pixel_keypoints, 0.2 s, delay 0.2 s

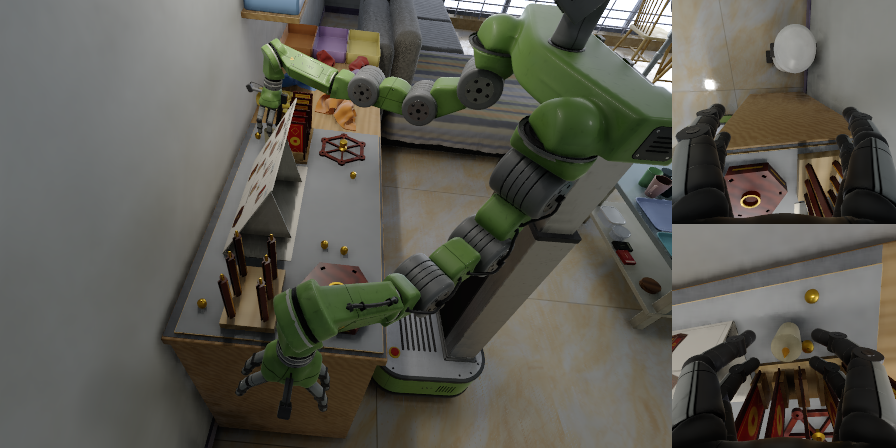R -240 -349 1303, -21 70 68, 20 -65 73, 61, tips 18 -39 146, 18 38 147, -18 38 147, -18 -38 147. L -93 294 654, -21 69 69, -97 -22 -8, 126, tips 18 74 147, 18 -74 147, -18 -74 147, -18 74 147. Base. Camera 1645, 8 -67 -74

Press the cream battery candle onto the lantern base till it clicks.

R436318515429372512437354517i500500500m500500500r500500500 B500500500
